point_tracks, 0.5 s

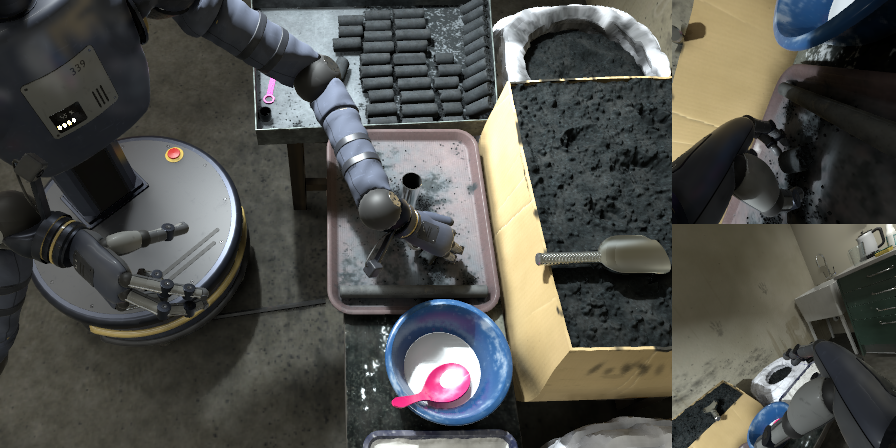R -185 48 744, 90 -5 43, 34 70 -62, 96, tips 15 -12 123, 24 105 124, 6 106 125, -10 40 66, -21 39 60. L 193 47 1210, 12 13 98, -94 -30 16, 53, tips 15 -14 124, 24 -85 125, 6 -79 125, -10 -41 65, -22 -39 59. Camera 1115, 1 -47 -88
0: (82.8, 269.6, 0.692)
1: (178.8, 228.4, 0.780)
2: (196.1, 297.8, 0.708)
3: (0.015, -0.012, 0.123)
4: (0.024, 0.105, 0.124)
5: (0.006, 0.106, 0.125)
6: (-0.010, 0.040, 0.066)
7: (-0.021, 0.039, 0.060)
10: (432.5, 240.0, 1.092)
11: (412.8, 240.7, 1.216)
12: (447.4, 251.8, 1.205)
13: (0.015, -0.014, 0.124)
14: (0.024, -0.085, 0.125)
15: (0.006, -0.079, 0.125)
16: (-0.010, -0.041, 0.065)
17: (-0.022, -0.039, 0.059)

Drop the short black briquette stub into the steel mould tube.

0: (82.5, 269.6, 0.692)
1: (178.5, 228.3, 0.780)
2: (195.8, 297.7, 0.708)
5: (0.005, 0.106, 0.125)
10: (424.4, 237.8, 1.060)
11: (411.3, 238.4, 1.185)
12: (442.3, 256.9, 1.167)
13: (0.015, -0.015, 0.124)
14: (0.024, -0.080, 0.125)
16: (-0.010, -0.040, 0.065)
17: (-0.021, -0.039, 0.060)
